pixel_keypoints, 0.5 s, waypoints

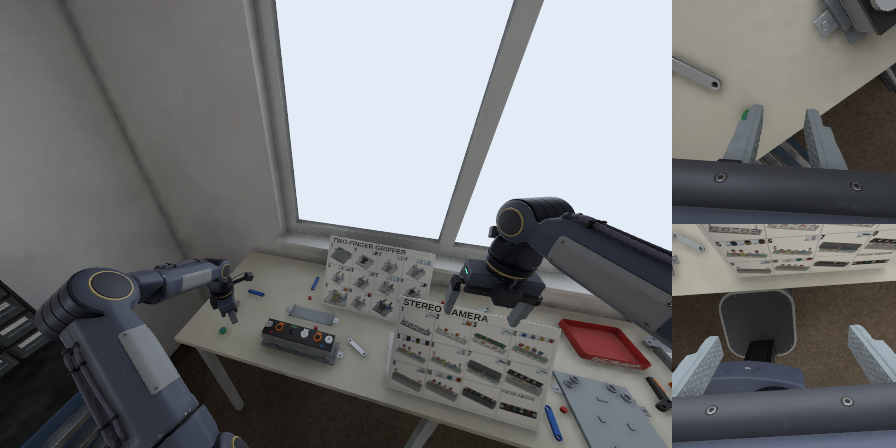R 292 181 455, 0 84 55, 97 13 -20, 110. L -365 325 798, 1 84 55, 50 48 -73, 35. Base. Camera 831, 0 -83 -55

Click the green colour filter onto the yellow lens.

R666568501 L371608535382648533380630531 B500500500
